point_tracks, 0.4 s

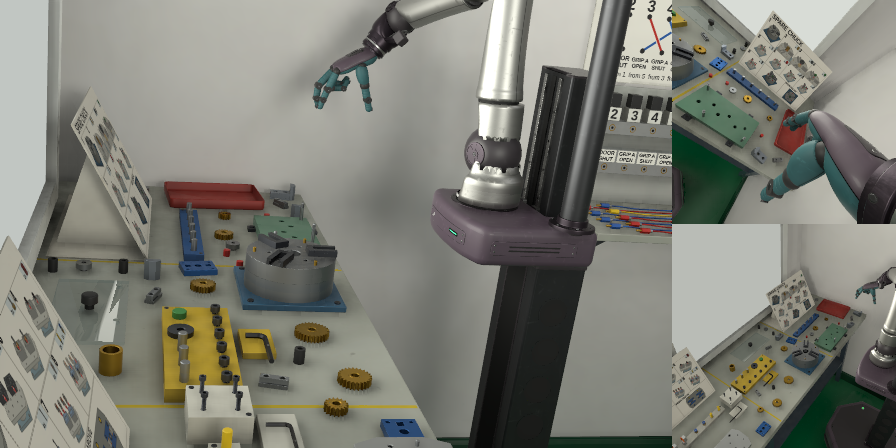R 19 -273 2023, -11 95 30, -97 -3 -26, 96, tips 15 -12 123, 24 105 124, 6 106 125, -10 40 69, -22 39 63. Base. Camera 631, 11 -95 -30
0: (349.4, 51.4, 1.987)
1: (367.4, 105.8, 2.038)
2: (318.7, 102.3, 2.008)
3: (0.015, -0.012, 0.123)
4: (0.024, 0.105, 0.124)
5: (0.006, 0.106, 0.125)
6: (-0.010, 0.040, 0.069)
7: (-0.022, 0.039, 0.063)
base: (0.000, 0.000, 0.000)

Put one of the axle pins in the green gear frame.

0: (343.5, 55.1, 1.986)
1: (361.7, 109.4, 2.037)
2: (312.8, 106.0, 2.007)
3: (0.015, -0.010, 0.124)
4: (0.024, 0.103, 0.125)
5: (0.006, 0.103, 0.125)
6: (-0.010, 0.040, 0.067)
7: (-0.021, 0.039, 0.061)
